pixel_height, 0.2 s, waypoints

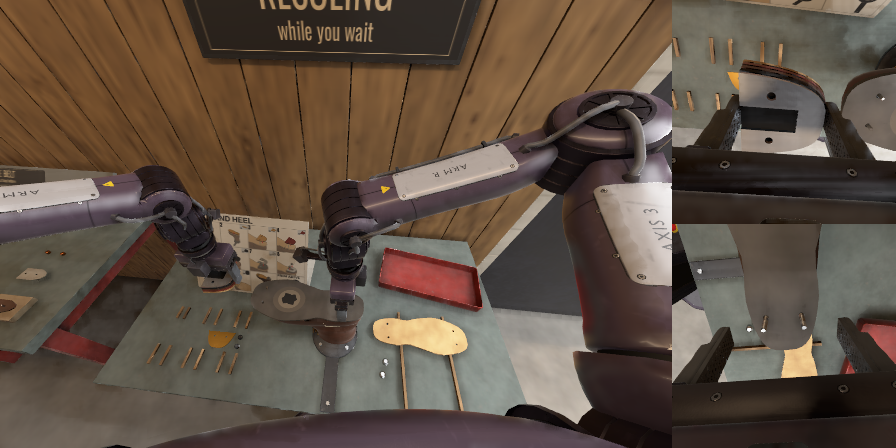R 18 507 237, 1 100 0, 10 0 100, 95. L -292 518 291, 0 100 0, 99 0 -11, 71. Base. Camera 800, 0 74 68, 100 0 0

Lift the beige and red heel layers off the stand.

R328294286500500501500 L209274279500500501490 B500500500
